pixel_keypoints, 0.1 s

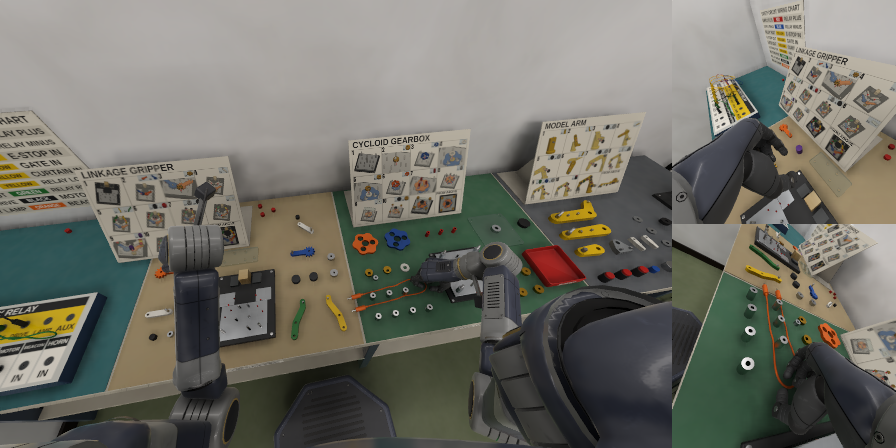R 276 198 750, 0 62 78, -95 -25 20, 6, tips 17 32 106, 18 63 108, 6 44 74, -10 40 66, -21 39 60. L -312 60 571, 4 23 97, 100 7 -5, 14, tips 15 -26 124, 15 -68 125, 6 -43 74, -10 -40 66, -21 -39 60. Base. Head -11 52. Camera 708, 0 -62 -78

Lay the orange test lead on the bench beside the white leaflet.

R599567504593597503582592505t500500500i500500500m500500500r500500500l500499499 L331524500375537500359536500t500500500i500500500m500500500r500500499l500500500 B500500500 E500500
